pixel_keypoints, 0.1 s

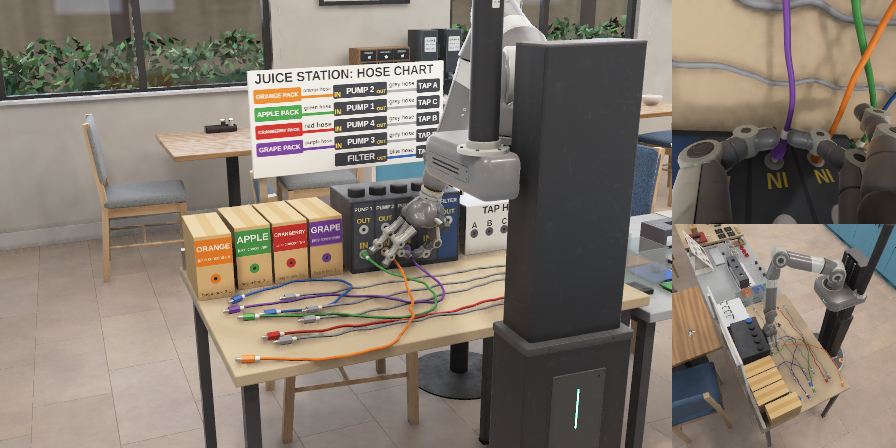R 202 88 1989, -26 90 36, -87 -5 -48, 7, tips 0 -17 158, 30 94 176, 0 13 160, -30 107 171. Base. Camera 1508, -2 -96 -29

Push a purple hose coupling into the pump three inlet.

R587486500576543501569544503t500516490i500500500m500473481r500500500 B500500500
